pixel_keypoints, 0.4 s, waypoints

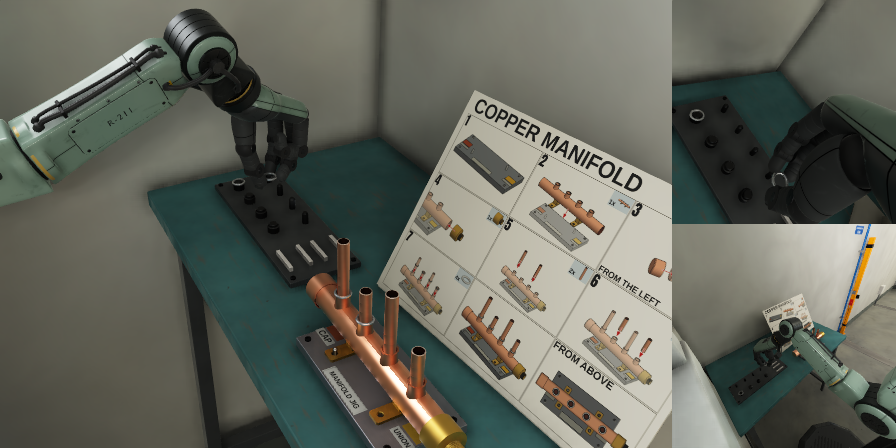R -100 -77 1082, 0 84 55, 61 -44 66, 15, tips 20 38 149, 31 71 150, 8 73 150, -13 50 74. Base. Camera 641, 0 -84 -54

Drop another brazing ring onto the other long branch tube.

R464324368462456379472446372t501505499i500498499m500498499r500500500 B500500500
